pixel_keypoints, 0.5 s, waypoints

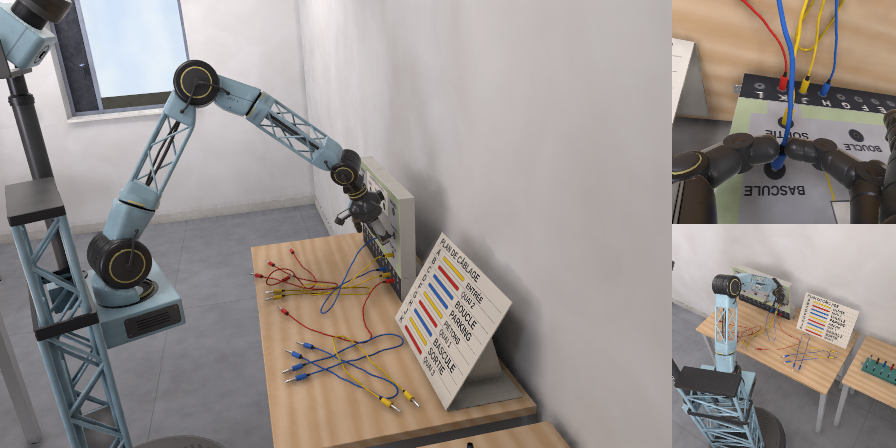R 139 45 1711, 40 74 53, -35 -41 84, 4, tips 0 -17 158, 30 107 171, 0 11 159, -30 104 172. Base. Camera 888, -7 -93 -37

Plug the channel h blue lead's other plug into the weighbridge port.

R536475503551520505549517501t500513492i500493504m500480488r500493504 B500500500
